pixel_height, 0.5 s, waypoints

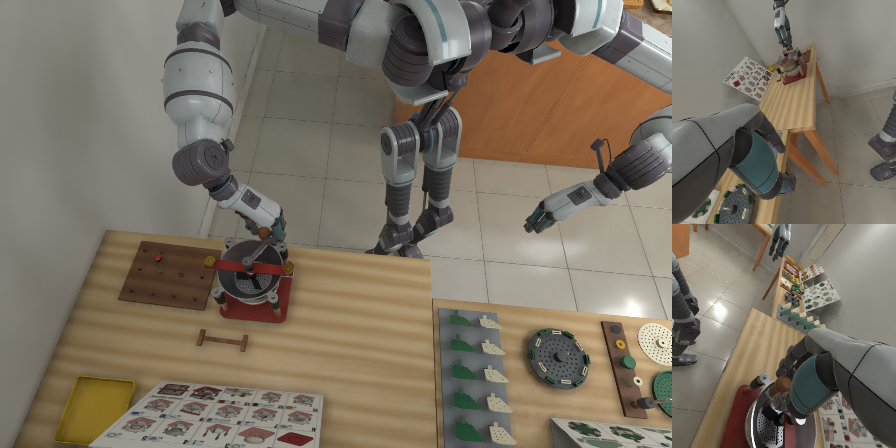R -153 874 473, -5 100 -7, 93 2 -36, 23, tips 21 35 153, 34 79 154, 9 77 155. L 565 887 519, -3 100 1, 92 2 40, 23, tips 21 -28 153, 22 -88 154, 9 -54 93. Base. Camera 1113, 3 87 50, 100 -3 0

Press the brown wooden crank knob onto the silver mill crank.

R263234227500500500485t501513497i499494498m500493498 L539223225500500500501t500500500i500500500m500500500 B500500500
